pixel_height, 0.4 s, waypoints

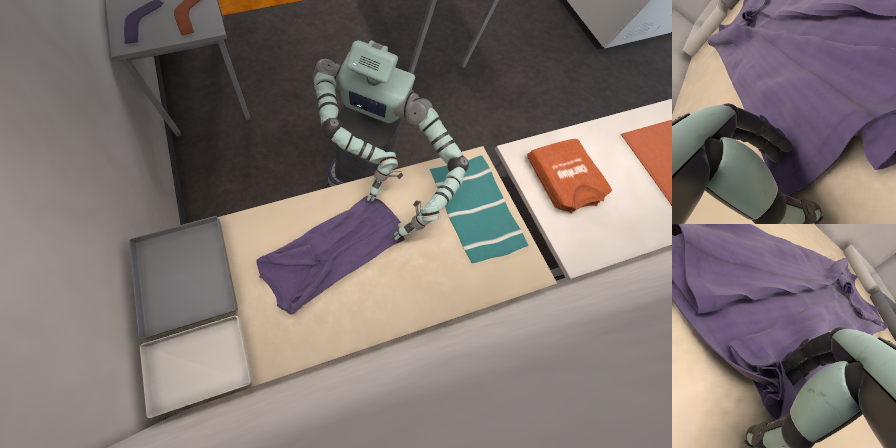R 221 1409 656, -1 100 -1, -54 -2 -84, 50, tips 12 8 105, 18 70 105, 4 71 105. L 342 1410 465, 3 100 2, 86 -3 52, 50, tips 12 -8 104, 18 -70 105, 3 -70 105. Base. Camera 1430, 2 94 34, 100 -3 0

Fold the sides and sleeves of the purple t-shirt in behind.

R373196013500500500501t500500500i500500500m500501500 L400234012500500500501t500499500i500500500m500499500 B500500500
